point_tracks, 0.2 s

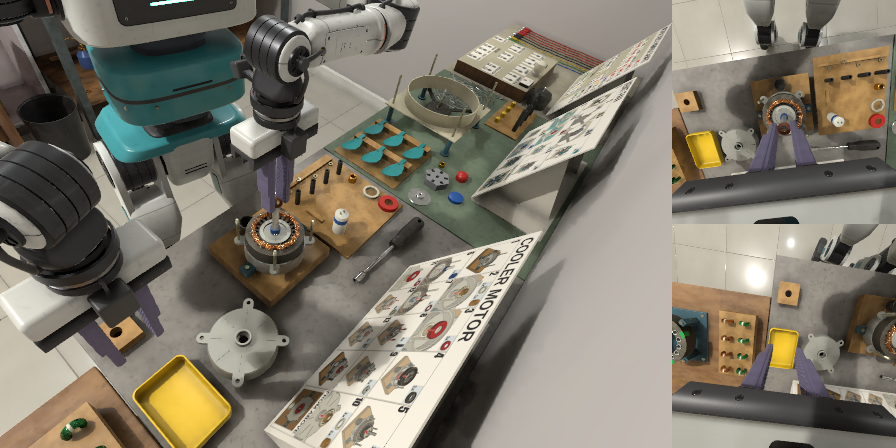R -249 143 471, -13 63 76, 64 -54 56, 40. L -103 -42 646, -13 63 76, 64 -54 55, 23. Base. Camera 654, 13 -63 -76
0: (101.1, 290.1, 0.379)
1: (110.3, 356.2, 0.454)
2: (155.6, 321.8, 0.487)
10: (275.5, 142.0, 0.554)
11: (283.6, 191.9, 0.658)
12: (265.2, 204.5, 0.634)
base: (0.000, 0.000, 0.000)

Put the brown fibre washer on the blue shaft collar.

0: (101.0, 290.3, 0.379)
1: (110.2, 356.2, 0.454)
2: (155.6, 321.9, 0.488)
10: (275.5, 142.9, 0.555)
11: (281.9, 193.5, 0.657)
12: (267.0, 203.8, 0.637)
